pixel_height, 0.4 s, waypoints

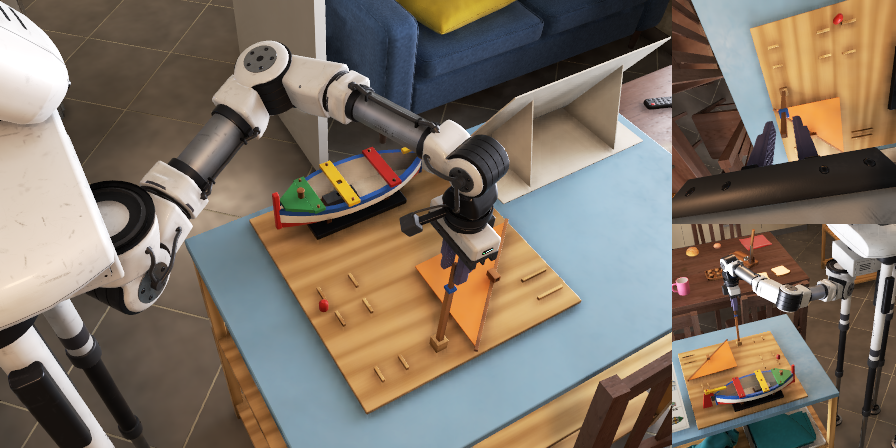R 180 828 624, 0 100 0, -48 0 88, 25. Base. Camera 1073, 0 76 66, 100 1 0

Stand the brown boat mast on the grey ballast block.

R453272235501500499500 B500500500
